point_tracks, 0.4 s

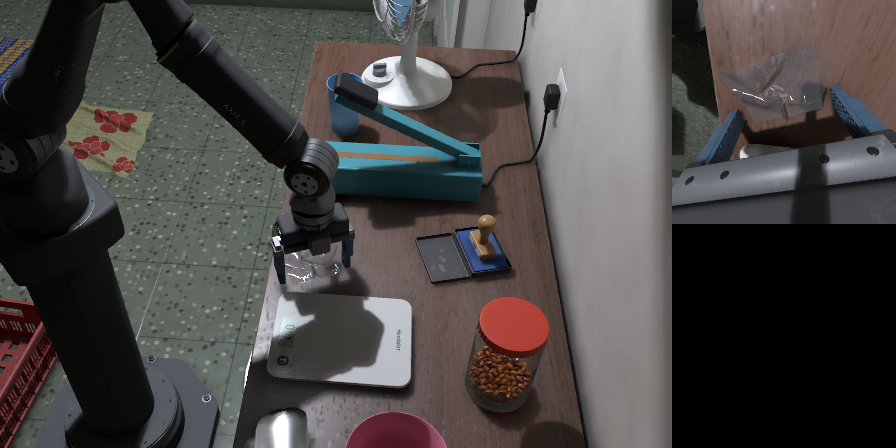R -38 75 1246, -1 71 70, 95 -22 23, 106. Camera 1759, 0 -72 -70
0: (311.8, 216.4, 1.162)
1: (277.9, 275.1, 1.232)
2: (347.4, 258.0, 1.261)

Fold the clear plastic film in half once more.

0: (312.7, 220.1, 1.162)
1: (279.7, 278.4, 1.232)
2: (347.1, 261.8, 1.260)
